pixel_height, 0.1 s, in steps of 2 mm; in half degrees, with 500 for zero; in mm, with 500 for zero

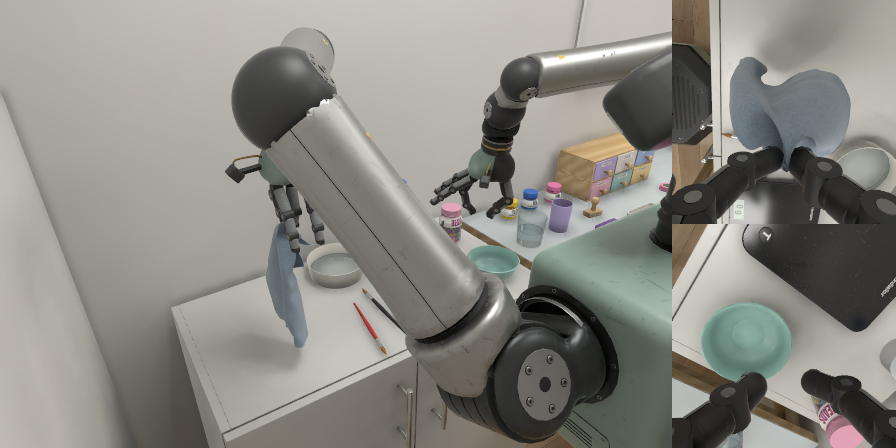R 293 516 961, -7 99 12, -93 -11 34, 21, tips 0 -20 145, 23 102 129, 0 19 146, -23 102 129. L -108 416 764, -1 100 1, -49 -1 87, 0, tips 0 11 145, 23 -78 145, 0 -7 147, -23 -78 145. Camera 1510, -3 49 87, 100 5 0

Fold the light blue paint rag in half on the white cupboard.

R481209497500500500499t500500500i500500500m500499500r500500500 L267223547501502503499t500490496i500500500m500515493r500500500
